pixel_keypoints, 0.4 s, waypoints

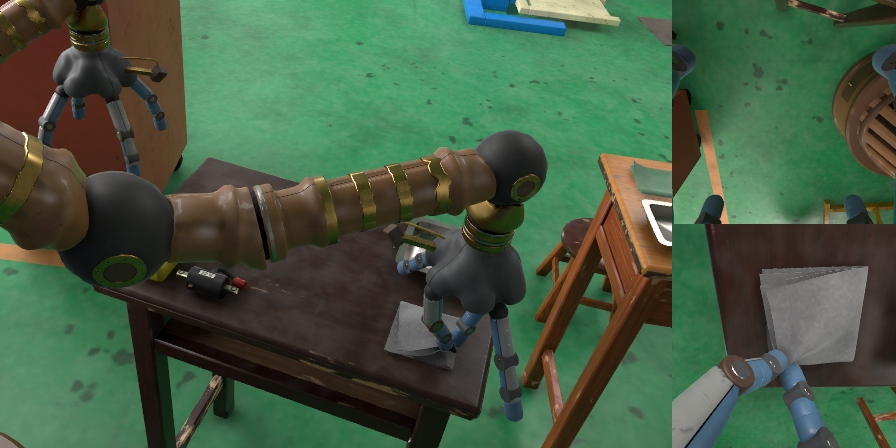R 161 155 884, -10 77 63, 90 -20 39, 0, tips 0 -10 181, 136 0 166, 0 8 183, -134 0 168. L -418 -154 1159, -10 77 63, 65 53 -55, 195, tips 0 110 179, 110 0 179, 0 -110 179, -110 0 179. Camera 1460, 10 -77 -63

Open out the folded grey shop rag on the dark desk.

R638561494611660494623654494t500518490i492500506m500474485r507500504 L261281500298415500244332500
